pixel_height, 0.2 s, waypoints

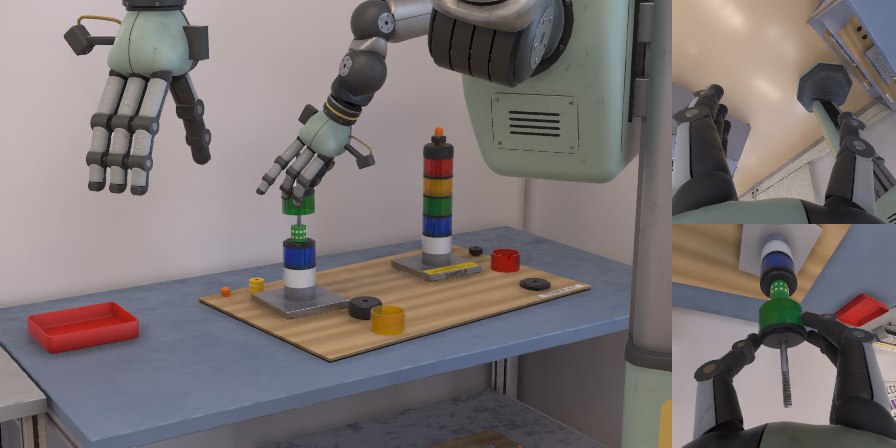R -65 395 1841, -46 86 22, -48 -3 -87, 50, tips 0 -36 145, 23 27 146, 0 32 146, -23 78 144. L -170 203 1069, 0 100 0, 40 0 92, 126, tips 0 76 145, 23 -74 147, 0 -74 147, -23 -74 147. Base. Camera 608, 0 24 97, 100 0 0

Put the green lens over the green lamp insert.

R298206182500500500485t500509498i500491498m500493499r500500500 L161161405500500500500 B500500500
